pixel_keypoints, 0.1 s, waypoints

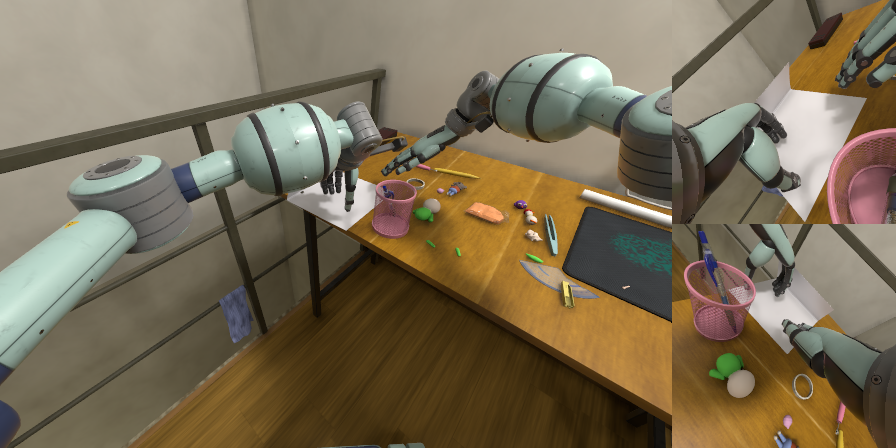R 220 -104 659, 13 81 58, -91 -13 39, 29, tips 55 104 74, 27 143 97, 4 153 102, -17 145 98. L 14 -64 628, 0 78 63, 35 59 -73, 60, tips 15 -9 124, 21 -84 125, 4 -84 125, -12 -85 122. Camera 1123, 0 -78 -63

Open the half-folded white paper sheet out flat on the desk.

R582376508588448510571446505t501500500i500500500m500500500r500499501 L501389474503480466499449484t500499500i500500500m500501500r500501500
